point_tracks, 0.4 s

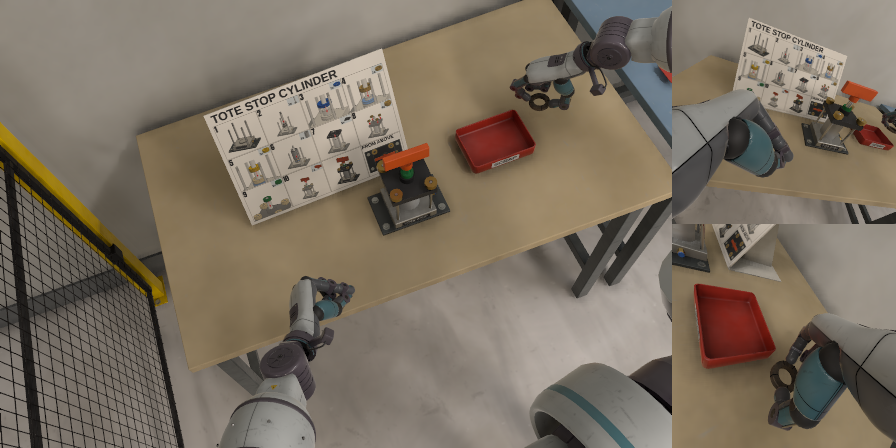R 496 -297 1546, 12 45 89, -91 -31 28, 25, tips 24 26 133, 25 89 136, 9 55 80. L 21 136 1289, 71 -13 69, 55 71 -44, 0, tips 12 -55 151, 27 -55 152, 9 -54 92. Base. Camera 1350, -12 -45 -89
0: (547.0, 68.4, 1.440)
1: (547.7, 103.5, 1.540)
2: (529.2, 98.7, 1.553)
3: (0.024, 0.026, 0.133)
4: (0.025, 0.089, 0.136)
5: (0.009, 0.055, 0.080)
10: (300.8, 302.7, 1.206)
11: (347.9, 293.8, 1.285)
12: (342.4, 286.3, 1.293)
13: (0.012, -0.055, 0.151)
14: (0.027, -0.055, 0.152)
15: (0.009, -0.054, 0.092)
base: (0.000, 0.000, 0.000)

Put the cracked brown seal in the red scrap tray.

0: (521.1, 79.2, 1.403)
1: (520.7, 113.3, 1.506)
2: (507.8, 110.9, 1.513)
3: (0.024, 0.031, 0.131)
4: (0.025, 0.082, 0.134)
5: (0.009, 0.055, 0.079)
10: (300.7, 302.8, 1.206)
11: (347.7, 293.9, 1.285)
12: (342.2, 286.4, 1.293)
13: (0.021, -0.051, 0.153)
14: (0.025, -0.065, 0.155)
15: (0.009, -0.054, 0.093)
